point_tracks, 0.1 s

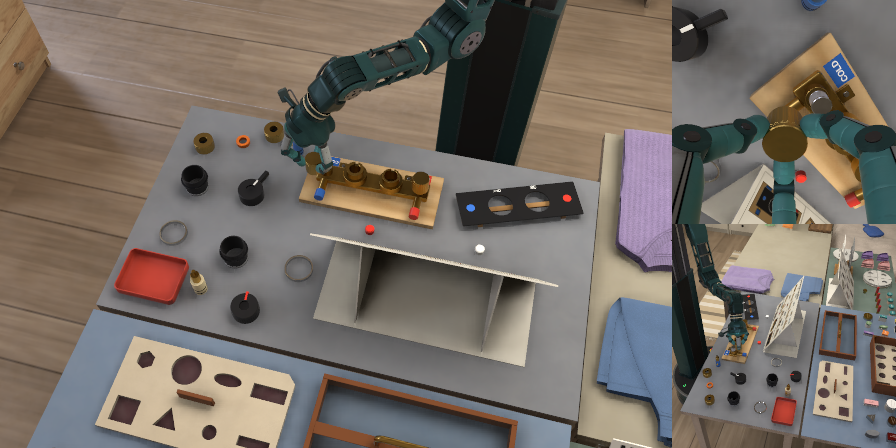R -48 -136 1501, 3 53 85, 99 -11 3, 30, tips 0 -22 152, 21 12 152, -20 12 152. Base. Camera 1321, -3 -52 -85
0: (308.6, 121.2, 1.399)
1: (300.3, 159.6, 1.500)
2: (323.9, 157.1, 1.502)
3: (0.000, -0.022, 0.152)
4: (0.021, 0.012, 0.152)
5: (-0.020, 0.012, 0.152)
base: (0.000, 0.000, 0.000)

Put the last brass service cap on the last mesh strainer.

0: (318.4, 113.1, 1.416)
1: (313.5, 151.1, 1.518)
2: (329.8, 149.2, 1.519)
3: (0.000, -0.012, 0.147)
4: (0.006, 0.002, 0.144)
5: (-0.006, 0.003, 0.145)
